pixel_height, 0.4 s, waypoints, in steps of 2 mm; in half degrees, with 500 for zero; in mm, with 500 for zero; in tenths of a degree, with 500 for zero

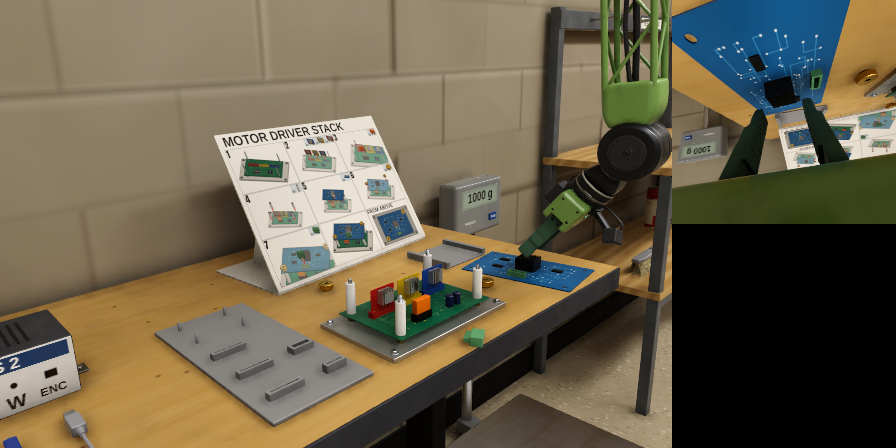R 334 315 946, -48 77 43, -67 0 -75, 47. Base. Camera 1157, -1 26 97, 100 5 0

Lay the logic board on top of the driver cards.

R523261407
